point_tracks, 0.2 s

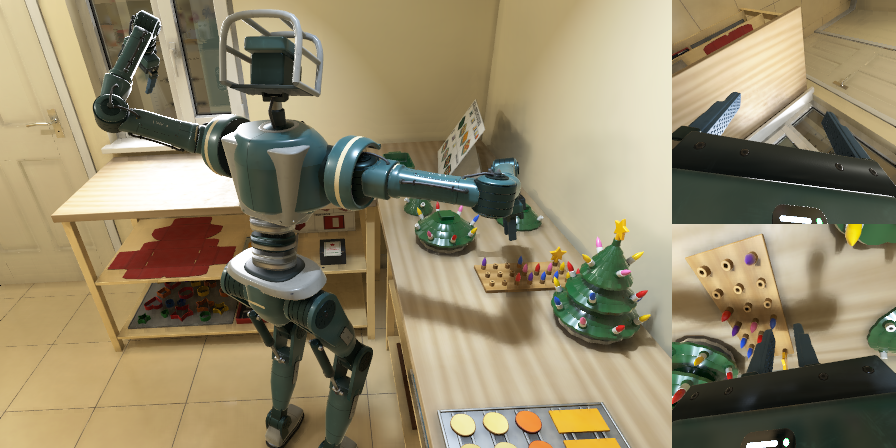R 517 28 1320, 25 86 45, -1 -46 89, 26. L -649 -480 1448, -48 48 74, -69 -73 3, 110. Base. Camera 835, -5 -86 -51
0: (506.4, 196.6, 1.265)
1: (512.1, 236.2, 1.299)
2: (506.5, 228.6, 1.340)
10: (141.5, 47.3, 1.360)
11: (122.3, 61.4, 1.450)
12: (149.1, 90.1, 1.446)
base: (0.000, 0.000, 0.000)

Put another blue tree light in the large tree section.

0: (517.3, 209.0, 1.257)
1: (521.0, 248.3, 1.294)
2: (516.1, 239.9, 1.334)
10: (141.5, 47.3, 1.360)
11: (122.4, 61.4, 1.450)
12: (149.2, 90.1, 1.446)
